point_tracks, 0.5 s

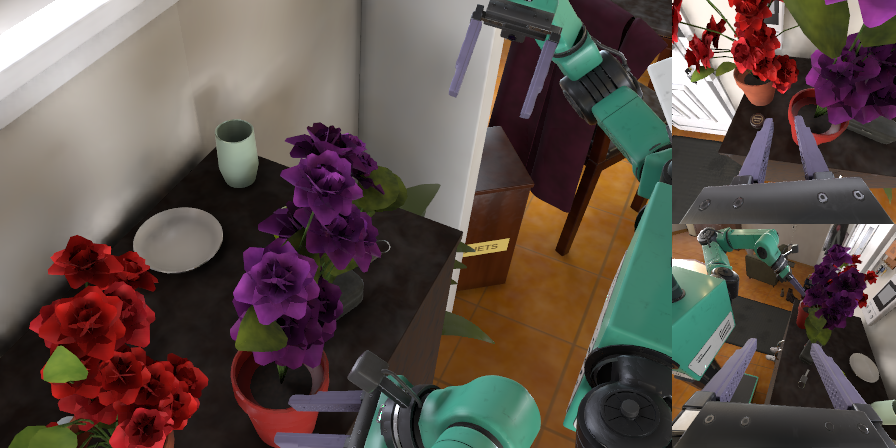R 192 -158 882, -34 93 -15, -93 -32 16, 80. L -42 205 738, -75 16 64, 32 -76 56, 31. Camera 819, 0 -69 -72
0: (520.1, 9.9, 0.900)
1: (530.0, 107.5, 0.874)
2: (451.7, 83.8, 0.890)
10: (386.4, 422.9, 0.661)
11: (302.6, 398.6, 0.752)
12: (285.3, 443.9, 0.723)

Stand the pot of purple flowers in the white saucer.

0: (521.1, 10.0, 0.899)
1: (531.0, 107.7, 0.873)
2: (452.6, 83.8, 0.889)
10: (384.1, 421.8, 0.668)
11: (301.1, 399.0, 0.759)
12: (284.7, 441.6, 0.731)
